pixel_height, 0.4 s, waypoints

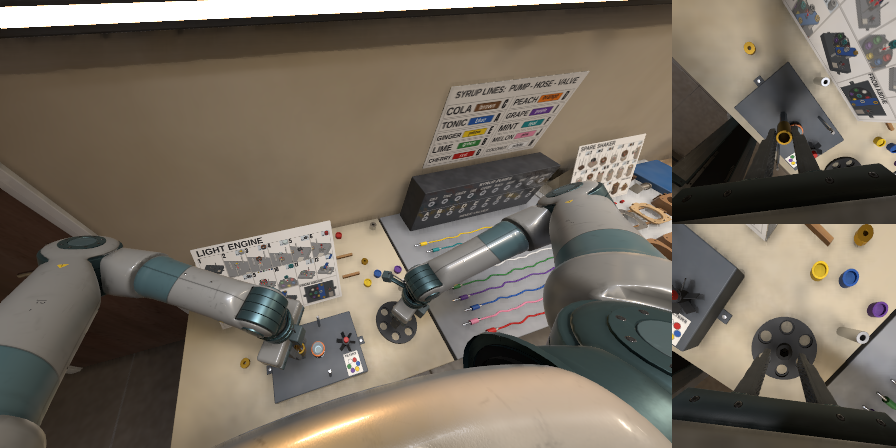R 209 757 239, 0 100 0, 69 0 72, 50. L -98 659 131, 12 99 -3, 24 0 97, 27. Base. Camera 810, 0 76 65, 100 0 0

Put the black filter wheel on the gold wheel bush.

R399317053 L297347150500500500490 B500500500
